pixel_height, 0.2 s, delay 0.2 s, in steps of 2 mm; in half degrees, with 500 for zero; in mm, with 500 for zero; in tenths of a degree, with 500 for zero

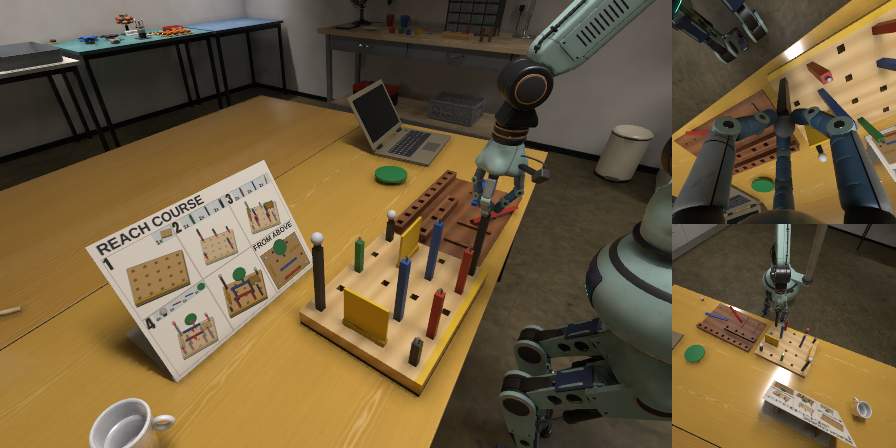R 320 421 652, 0 100 1, -99 0 11, 20, tips 0 -17 147, 16 9 146, -16 9 147. Base. Camera 1373, -1 58 81, 100 1 0

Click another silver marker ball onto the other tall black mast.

R488205476500500500523t500488500i509506500m491505500 B500500500
